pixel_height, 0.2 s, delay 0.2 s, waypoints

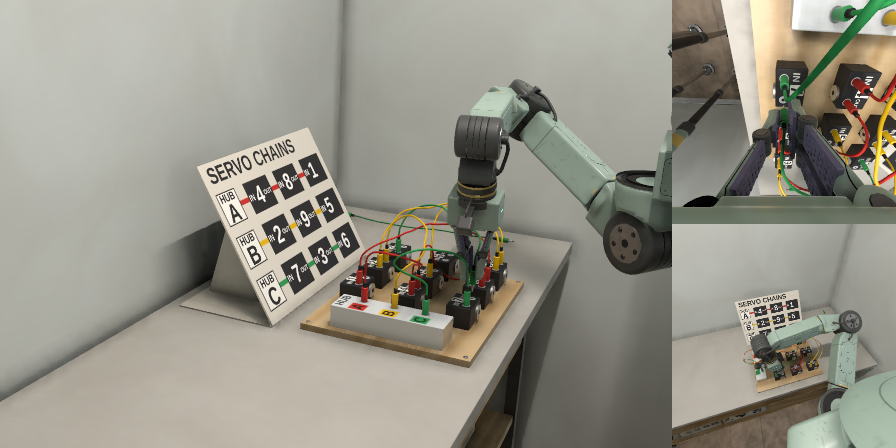R 252 492 1324, 8 97 23, -93 -1 38, 10. Base. Camera 604, 1 30 95, 100 -3 0

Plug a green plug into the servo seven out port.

R472271104498500501495 B500500500
